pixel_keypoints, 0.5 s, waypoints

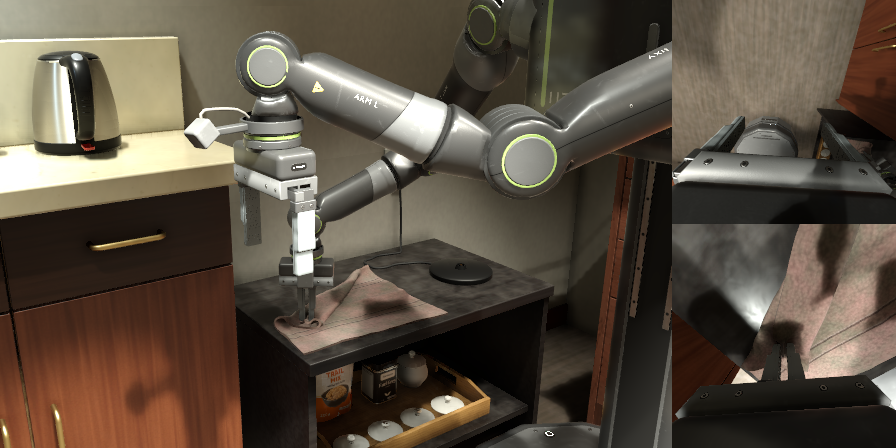R -61 190 1407, -1 96 29, 100 2 -3, 8. L -69 28 774, 1 95 30, -56 -24 79, 110. Camera 1083, 0 -95 -30

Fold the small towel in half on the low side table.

R469542502464622502474622503 L436383500
